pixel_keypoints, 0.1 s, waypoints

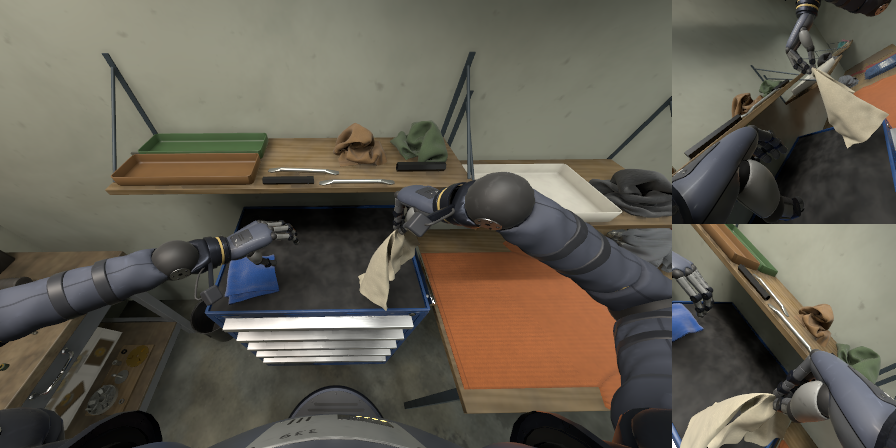R 142 4 498, -5 56 82, -40 -77 50, 0, tips 14 37 126, 21 50 125, 4 51 126, -13 46 122, -28 49 110. L -132 69 564, 42 36 84, -69 72 3, 63, tips 15 -8 124, 21 -86 125, 4 -86 125, -12 -86 121, -27 -88 109. Base. Head 0 49. Camera 1649, 0 -66 -75

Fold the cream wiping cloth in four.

R581439489564502491559492491t504527489i499488495m501492496l500501500 L411520534437556530458523520t500500500m500500500r500501500l500500500 B500500500 E500496
